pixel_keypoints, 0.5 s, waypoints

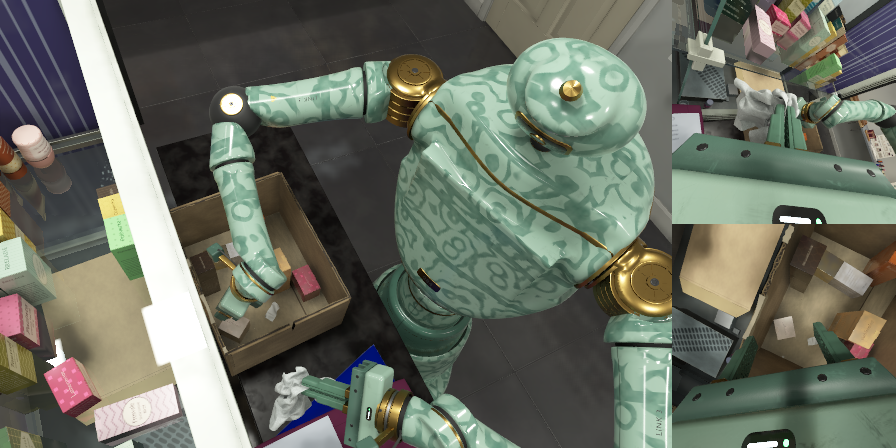R -216 152 1003, -42 31 86, 41 -78 48, 79. L -38 246 735, -89 -13 45, 11 -99 -8, 3. Base. Camera 1171, 11 -49 -86

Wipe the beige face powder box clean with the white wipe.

R413620604388663595410607591 L547776500475727500473753500
